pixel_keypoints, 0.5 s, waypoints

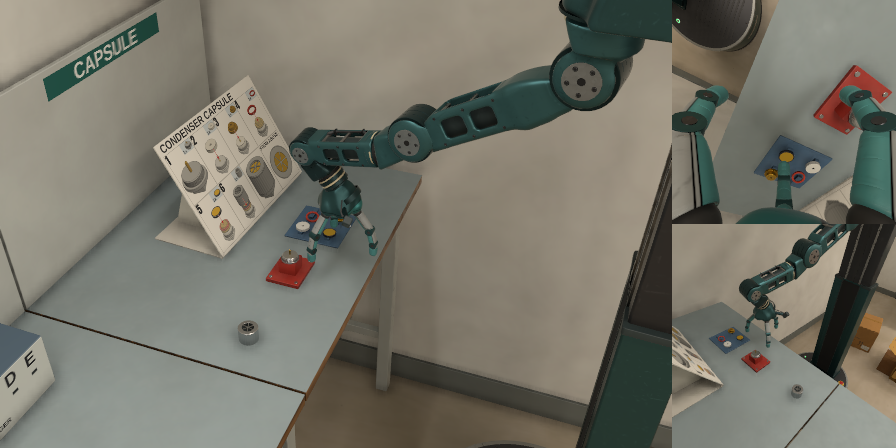R 8 41 1634, 0 81 58, -94 -21 29, 140, tips 0 -78 153, 68 39 153, -68 39 153. Base. Camera 1056, 0 -81 -58

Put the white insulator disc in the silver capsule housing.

R504451508531518521476517493t500514500i483490500m517490500
